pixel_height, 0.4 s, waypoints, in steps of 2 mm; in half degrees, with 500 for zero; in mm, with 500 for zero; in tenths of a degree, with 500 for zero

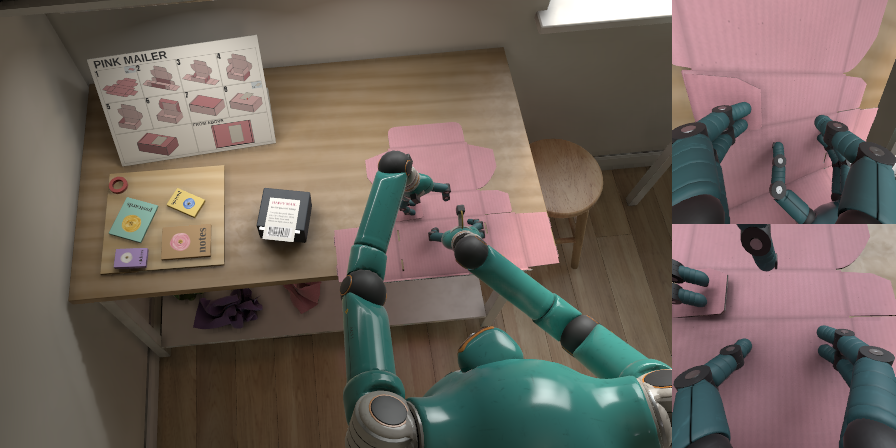R 256 1464 692, 0 79 61, 99 -7 9, 73, tips 0 -45 145, 12 44 147, -12 47 146. L 195 1435 754, 42 90 9, 90 -43 7, 72, tips 0 43 144, 12 -43 145, -12 -50 149. Base. Camera 2286, -2 90 44, 100 3 0

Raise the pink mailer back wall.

R454230403499501498499t500500501i500500500m500497501 L428201425501498503498t500501500m500506498
